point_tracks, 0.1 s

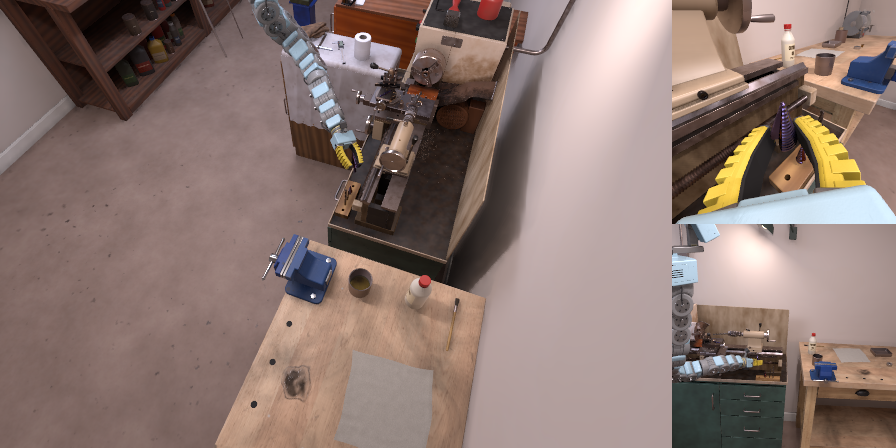R 70 -217 1334, 38 90 -21, -87 27 -41, 26. Base. Camera 1117, 0 -52 -86
0: (341.5, 137.3, 1.359)
1: (358.9, 163.5, 1.343)
2: (348.4, 166.0, 1.324)
base: (0.000, 0.000, 0.000)

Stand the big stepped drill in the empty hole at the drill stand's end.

0: (340.8, 143.6, 1.387)
1: (357.6, 169.5, 1.371)
2: (348.1, 171.8, 1.354)
